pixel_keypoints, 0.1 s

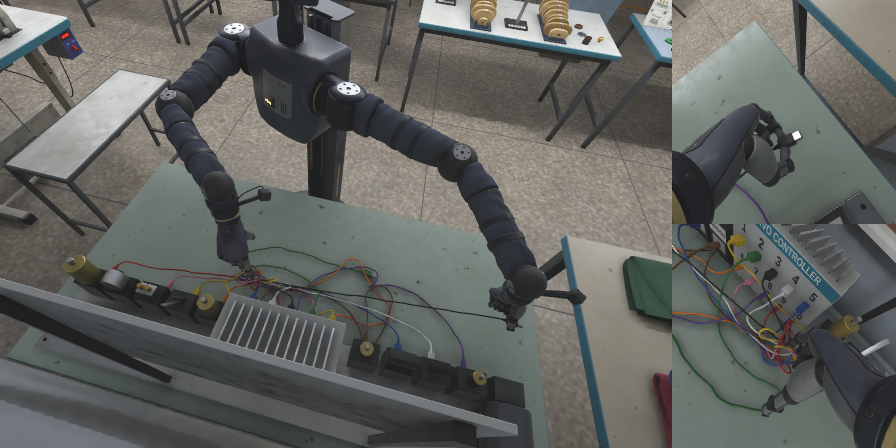R -228 89 859, 9 41 91, 8 91 -42, 68, tips 15 -12 123, 16 99 125, 6 43 74, -10 41 66, -22 40 59. L 445 260 830, 0 91 41, -33 39 -86, 5, tips 17 -32 107, 18 -60 109, 7 -45 62, -10 -43 55, -22 -42 50. Base. Camera 862, 5 -57 -82

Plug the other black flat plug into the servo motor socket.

R397521496t500500500i499505499m500500500r500500500l500500500 L680590500670650504669644496t501491495i502511494m500500500r500500500l500500500
